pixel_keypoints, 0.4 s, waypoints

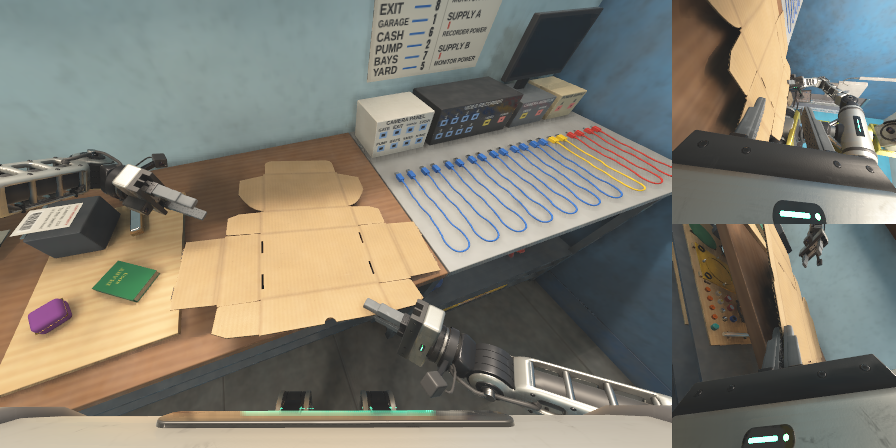R 67 163 447, -85 -33 41, 6 -84 -55, 3. L -294 -32 476, 93 36 7, 20 -34 -92, 51. Base. Head 0 52. Camera 496, 0 -62 -79

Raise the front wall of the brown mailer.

R602675465536625442539616449 L298427479351442481359479474 B500500499
